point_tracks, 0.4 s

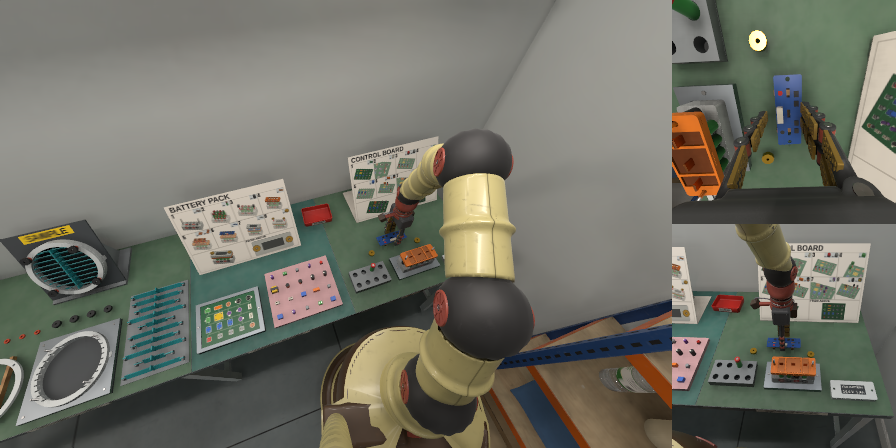R 245 50 1044, 0 55 83, -32 -79 52, 54. Base. Camera 941, 0 -55 -83
0: (398.6, 218.7, 0.944)
1: (396.4, 241.9, 1.025)
2: (388.7, 227.8, 1.063)
base: (0.000, 0.000, 0.000)

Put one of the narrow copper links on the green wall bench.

0: (403.7, 213.6, 0.892)
1: (398.8, 234.6, 0.983)
2: (394.8, 227.4, 1.001)
